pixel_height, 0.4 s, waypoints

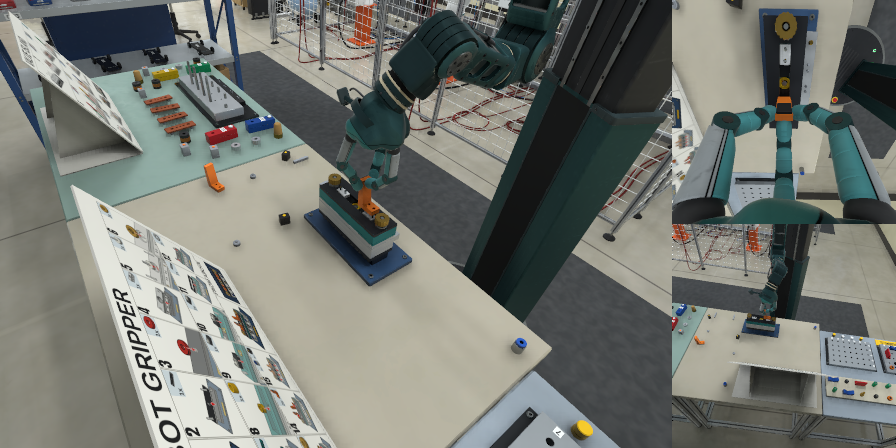R 71 385 521, -4 100 4, 99 3 11, 9, tips 0 -18 152, 16 9 152, -2 1 144. Base. Camera 551, 2 68 73, 100 -4 0

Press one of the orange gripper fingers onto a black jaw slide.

R368182166500500500491t500512494i488487492m501497499 B500500500
